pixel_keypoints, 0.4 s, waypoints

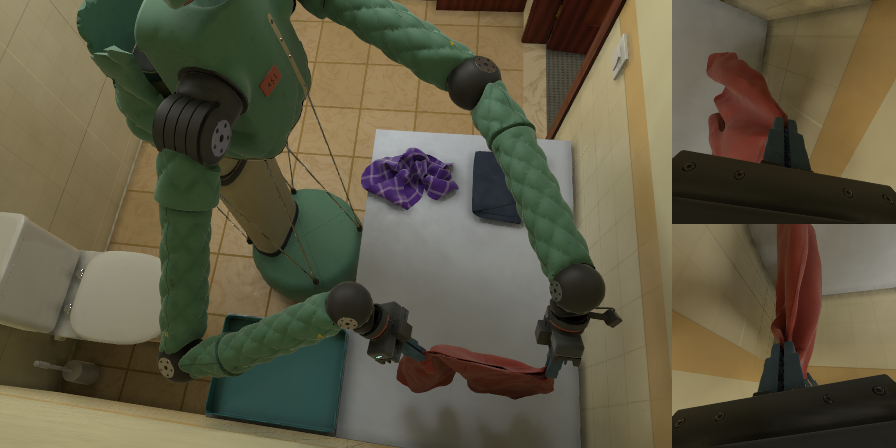R 169 266 1043, 69 55 46, 25 -79 56, 3. L 425 287 1001, 2 84 54, -18 54 -82, 3. Base. Camera 1547, -11 -38 -92

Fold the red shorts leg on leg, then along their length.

R543651500580697501582685498 L727649500714720502712710497 B500500500
